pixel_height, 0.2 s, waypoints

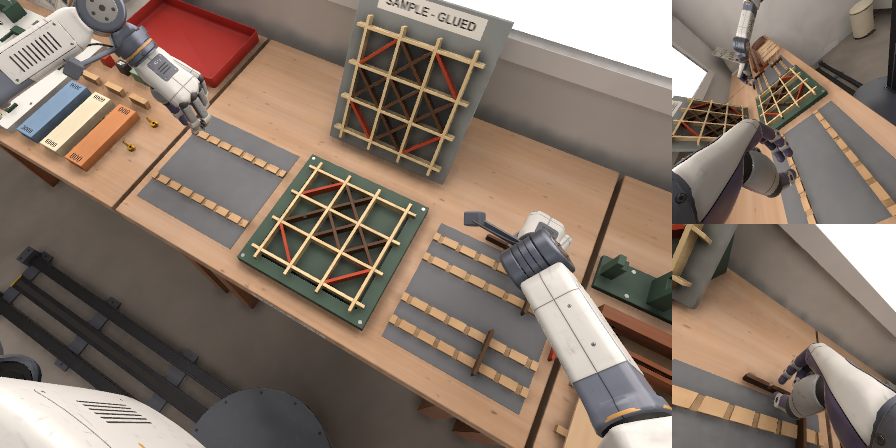R 305 713 300, 3 100 6, 64 -7 77, 5, tips 15 33 125, 16 61 126, 6 43 74, -10 40 66, -22 39 59. L -316 602 529, 0 100 0, -86 0 50, 17, tips 15 -31 124, 24 -62 125, 6 -62 125, -10 -40 66, -21 -39 59. Camera 740, -5 89 45, 100 5 0

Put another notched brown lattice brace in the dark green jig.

R516247019500500500499t500500500i500500500m500500500r500500500l500499499 L190122138500500500501t500501499i500500500m500500500r500500499l501501499
